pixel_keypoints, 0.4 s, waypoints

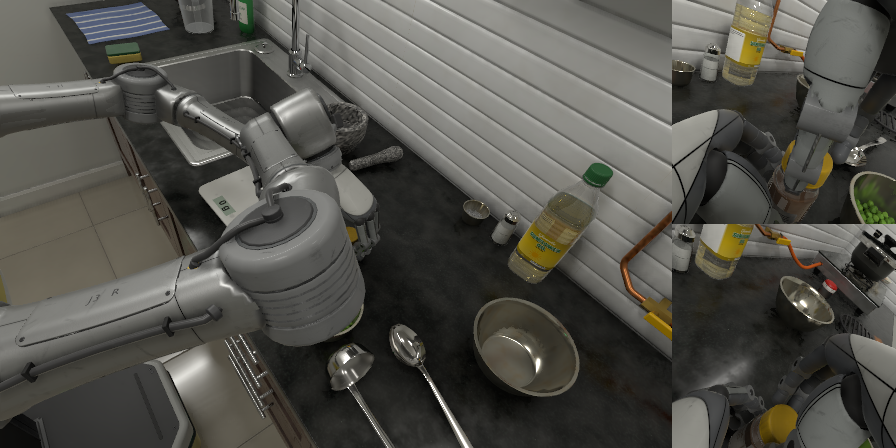R 26 17 744, -9 66 75, 80 50 -34, 35, tips 14 25 135, 25 76 136, 7 77 136, -11 75 131. L 19 56 784, -2 100 -10, -99 -2 -10, 39, tips 14 -22 134, 25 -77 135, 6 -78 136, -11 -78 131. Camera 666, 9 -66 -75

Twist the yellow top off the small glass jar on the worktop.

R520442500503508491521517509t506551475i497469488m499483493r500495500 L510454505499544506519545503t506451479i497529490m500516494r500505500
